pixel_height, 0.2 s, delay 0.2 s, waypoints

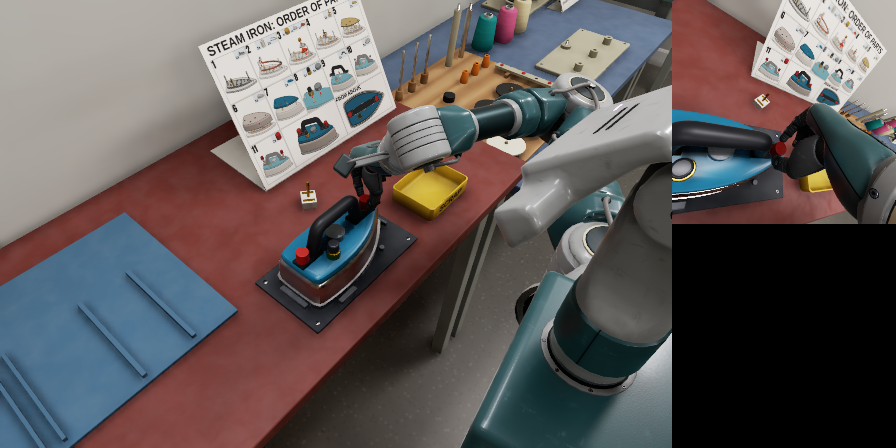R 52 600 634, -1 100 2, -42 -2 91, 12, tips 14 28 125, 15 65 125, 6 44 74, -10 40 66, -21 39 60. Base. Camera 707, 0 72 69, 100 0 0

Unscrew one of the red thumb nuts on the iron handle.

R364196107501541500499t501501500i500500500m500500500r500500500l501500499 B500500500
